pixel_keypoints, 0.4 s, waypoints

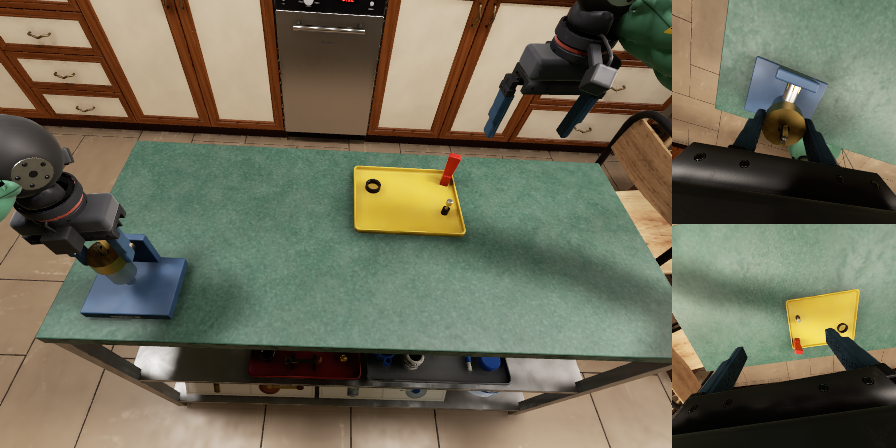R 300 -150 544, -5 58 81, -100 2 -7, 110. L -358 48 545, -5 58 81, 99 -7 10, 51. Camera 619, 5 -58 -81

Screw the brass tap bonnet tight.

R736243499 L226475500290554485253537514
